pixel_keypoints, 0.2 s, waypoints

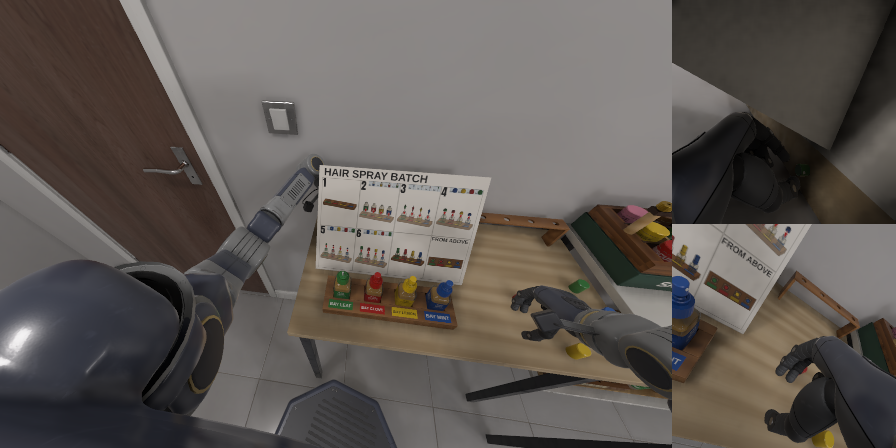R 398 203 474, 0 67 75, 29 -71 64, 42, tips 15 18 124, 24 75 126, 6 75 125, -10 40 66, -21 39 60. L 75 -41 790, 27 34 90, -86 -33 39, 11, tips 15 -28 124, 16 -64 124, 6 -44 74, -10 -40 66, -21 -39 59. Base. Camera 592, 0 -67 -74

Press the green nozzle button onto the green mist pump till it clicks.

R729605499688662504682623495t501500501i500500500m500500500r500500499l500500500 L512463508517483505522485510t500496499i501504499m500500499r500500498l501500498 B500500500
